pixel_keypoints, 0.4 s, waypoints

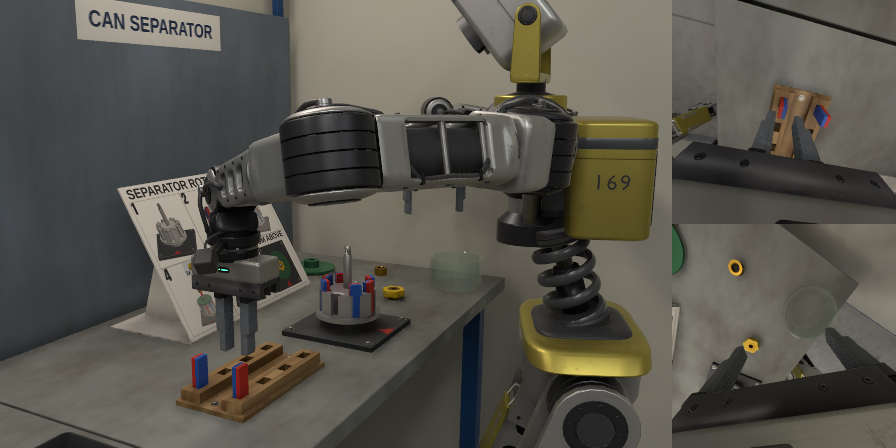R 216 -37 1505, 0 98 19, 97 -5 24, 110. L -133 160 918, 1 98 18, -88 -8 48, 24. Base. Camera 1248, 0 -98 -19

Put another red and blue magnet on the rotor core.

R598392500 L400584504390707505417715505 B500500500
